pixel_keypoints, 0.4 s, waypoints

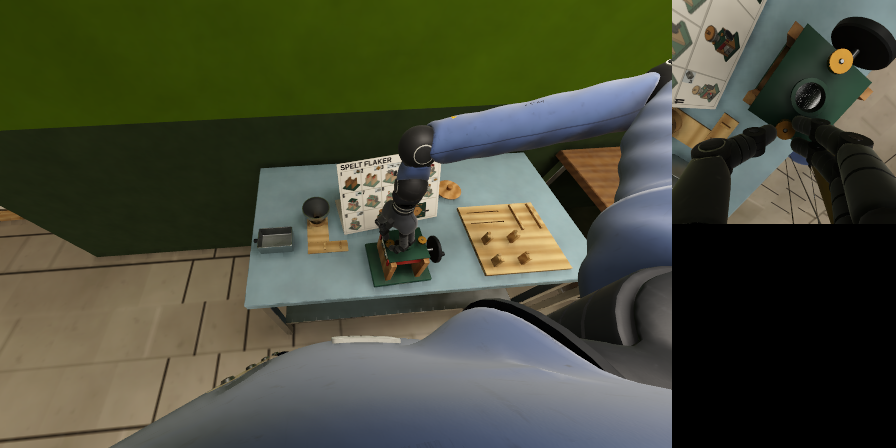R 181 52 816, 0 55 84, 66 63 -42, 18, tips 0 -21 176, 15 19 178, -15 20 178. Base. Camera 897, 0 -54 -84

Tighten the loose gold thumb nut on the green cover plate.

R560492499549523491558524508t500500500i500499500m500498500 B500500500
